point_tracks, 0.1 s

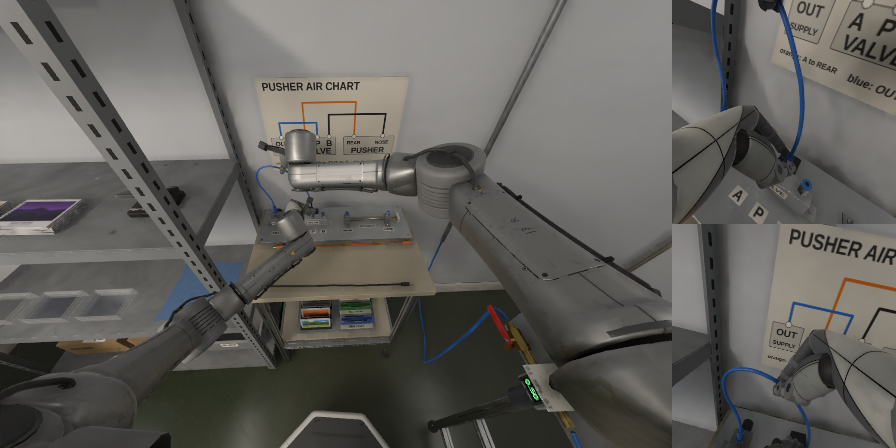R -178 -188 760, -42 46 78, 7 -84 53, 0, tips 17 43 135, 18 56 136, 7 49 67, -11 46 60. L -100 -57 888, 53 3 85, 74 47 -48, 0, tips 17 -39 133, 18 -61 135, 7 -49 68, -11 -46 60. Base. Head 3 44. Camera 667, 0 -72 -70
0: (291.9, 141.3, 0.666)
1: (281.9, 169.7, 0.755)
2: (283.1, 165.5, 0.766)
3: (0.017, 0.043, 0.135)
4: (0.018, 0.056, 0.136)
5: (0.007, 0.049, 0.067)
6: (-0.011, 0.046, 0.060)
10: (288.5, 205.8, 0.786)
11: (311.6, 209.8, 0.883)
12: (308.1, 207.6, 0.893)
13: (0.017, -0.039, 0.133)
14: (0.018, -0.061, 0.135)
15: (0.007, -0.049, 0.068)
16: (-0.011, -0.046, 0.060)
base: (0.000, 0.000, 0.000)
head: (0.054, 0.769)

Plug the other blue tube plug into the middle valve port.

0: (291.9, 141.3, 0.668)
1: (281.9, 169.7, 0.756)
2: (283.1, 165.5, 0.767)
3: (0.019, 0.057, 0.130)
4: (0.020, 0.043, 0.132)
5: (0.007, 0.048, 0.068)
10: (288.7, 207.8, 0.793)
11: (311.6, 211.7, 0.890)
12: (308.1, 209.5, 0.900)
13: (0.020, -0.069, 0.120)
14: (0.023, -0.031, 0.120)
